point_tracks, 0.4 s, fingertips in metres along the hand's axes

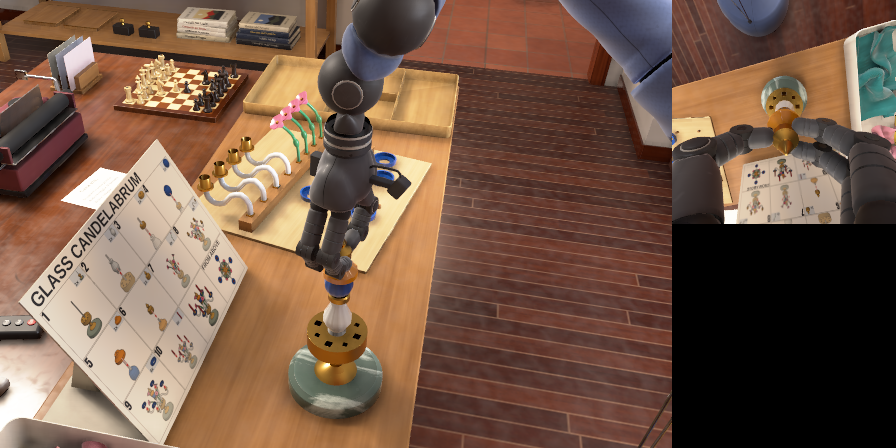R 7 46 956, -4 80 59, -50 50 -71, 18, tips 0 -22 158, 15 18 160, -15 19 160. Base. Camera 861, 3 -80 -59
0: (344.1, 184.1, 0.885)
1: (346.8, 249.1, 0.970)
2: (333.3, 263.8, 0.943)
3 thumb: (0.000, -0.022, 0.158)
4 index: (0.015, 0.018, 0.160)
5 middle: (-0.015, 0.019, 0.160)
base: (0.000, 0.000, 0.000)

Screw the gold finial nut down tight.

0: (343.8, 184.5, 0.885)
1: (348.3, 255.6, 0.959)
2: (332.2, 258.2, 0.953)
3 thumb: (0.000, -0.015, 0.155)
4 index: (0.015, 0.012, 0.157)
5 middle: (-0.015, 0.011, 0.156)
